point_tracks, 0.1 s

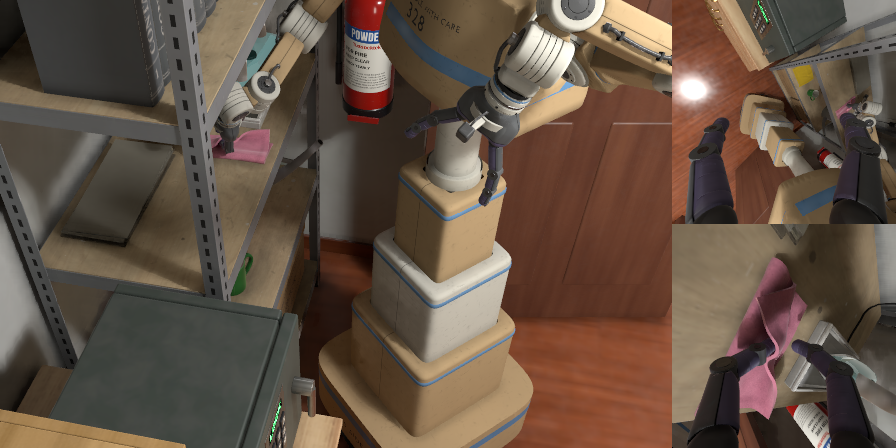R -272 -209 1925, -24 19 95, -32 -94 11, 17, tips 0 -17 146, 0 17 147. L 168 -89 1212, -38 53 76, -72 -68 12, 126, tips 0 75 146, 0 -74 147. Camera 2200, 1 -71 -70
0: (225.7, 118.7, 1.811)
1: (222.5, 141.8, 1.923)
2: (217.7, 127.2, 1.927)
3: (0.000, -0.017, 0.146)
4: (0.000, 0.017, 0.147)
10: (490.5, 111.6, 1.121)
11: (412.3, 129.9, 1.221)
12: (484.6, 196.3, 1.203)
13: (0.000, 0.075, 0.146)
14: (0.000, -0.074, 0.147)

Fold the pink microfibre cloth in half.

0: (225.8, 117.4, 1.814)
1: (222.4, 140.8, 1.925)
2: (218.8, 129.7, 1.929)
3: (0.000, -0.012, 0.146)
4: (0.000, 0.012, 0.147)
10: (490.7, 111.4, 1.122)
11: (412.4, 129.8, 1.221)
12: (484.7, 196.1, 1.203)
